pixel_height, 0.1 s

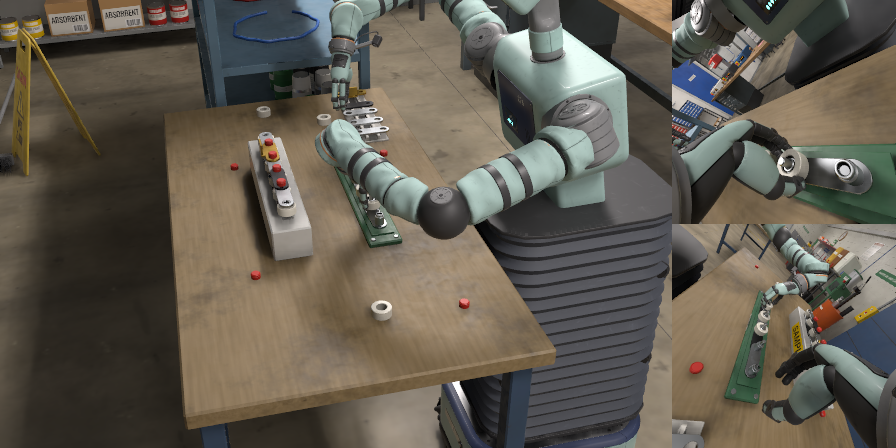R -18 805 1830, 0 100 0, -28 0 -96, 31, tips 13 18 104, 20 61 105, 5 61 105. L 37 892 1514, -1 100 2, -55 1 -84, 31, tips 13 -17 105, 20 -61 105, 6 -60 105. Base. Camera 936, -2 53 85, 100 4 0

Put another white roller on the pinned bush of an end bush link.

R342102131500500500499t500500500i501500500m500500500 L370200040500500500485t502483496i499510498m500508497 B500500500
